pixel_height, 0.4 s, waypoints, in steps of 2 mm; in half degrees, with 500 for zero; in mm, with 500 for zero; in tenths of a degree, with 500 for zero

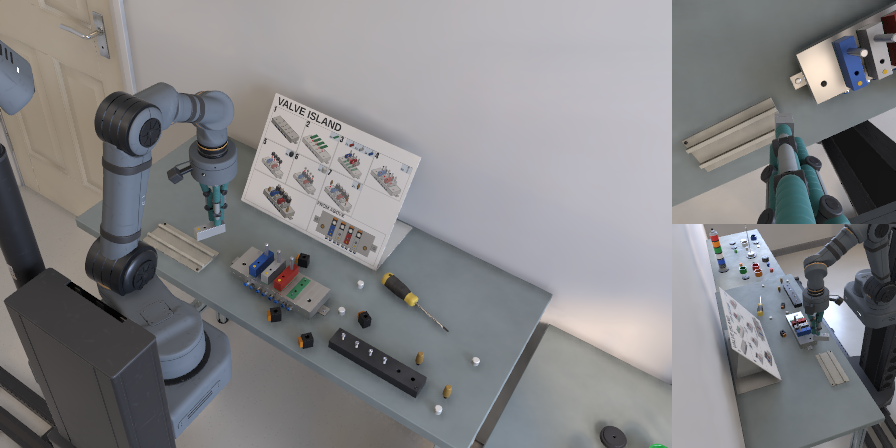R -194 1085 1123, -1 100 1, 96 1 -29, 7. Base. Camera 2087, 5 69 72, 100 -7 0

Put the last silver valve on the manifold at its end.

R271230511500463499493 B500500500
